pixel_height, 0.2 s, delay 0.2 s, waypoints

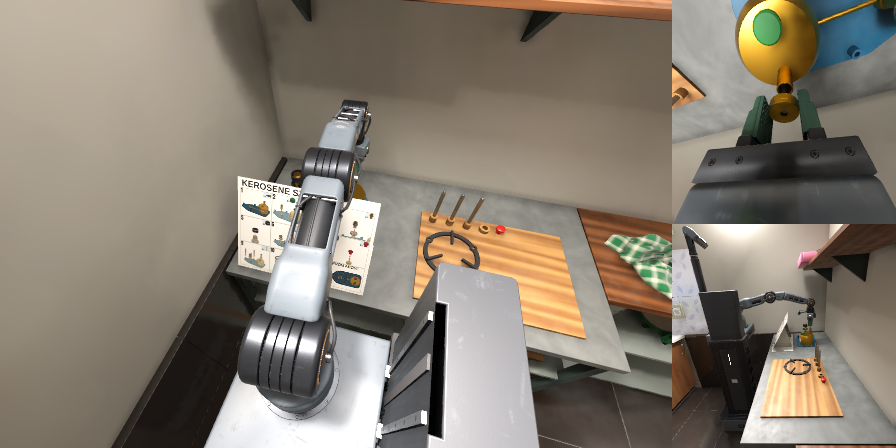R 52 633 742, 0 100 0, -91 0 41, 33. Base. Head -75 52. Camera 836, 0 79 61, 100 0 0

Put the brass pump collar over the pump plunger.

R350166194500500500496 B501500500 E505501
